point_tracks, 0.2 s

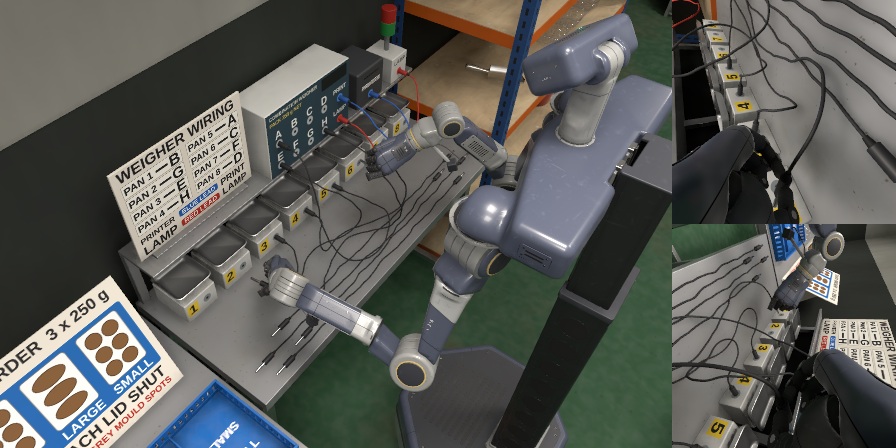R 92 -139 1502, -52 15 84, -65 57 -51, 3, tips 18 33 107, 18 58 108, 6 45 63, -10 43 56, -22 42 51. L -176 154 1455, -67 32 66, -46 52 -72, 3, tips 17 -34 106, 18 -59 107, 6 -45 63, -10 -42 56, -22 -42 51. Base. Camera 1236, -1 -68 -74
0: (399.6, 157.7, 1.401)
1: (373.6, 166.8, 1.508)
2: (368.1, 171.4, 1.496)
3: (0.018, 0.033, 0.107)
4: (0.018, 0.058, 0.108)
5: (0.006, 0.045, 0.063)
6: (-0.010, 0.043, 0.056)
7: (-0.022, 0.042, 0.051)
10: (294.6, 272.1, 1.375)
11: (261.8, 287.8, 1.446)
12: (266.7, 282.4, 1.463)
13: (0.017, -0.034, 0.106)
14: (0.018, -0.059, 0.107)
15: (0.006, -0.045, 0.063)
16: (-0.010, -0.042, 0.056)
17: (-0.022, -0.042, 0.051)
base: (0.000, 0.000, 0.000)

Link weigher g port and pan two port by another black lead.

0: (383.9, 149.8, 1.419)
1: (357.6, 160.5, 1.522)
2: (353.0, 164.6, 1.511)
3: (0.019, 0.049, 0.097)
4: (0.021, 0.044, 0.099)
6: (-0.011, 0.044, 0.055)
7: (-0.021, 0.041, 0.051)
10: (293.4, 271.7, 1.384)
11: (262.8, 284.5, 1.463)
12: (267.8, 280.2, 1.477)
13: (0.018, -0.040, 0.103)
14: (0.019, -0.053, 0.105)
16: (-0.011, -0.043, 0.056)
17: (-0.021, -0.041, 0.051)
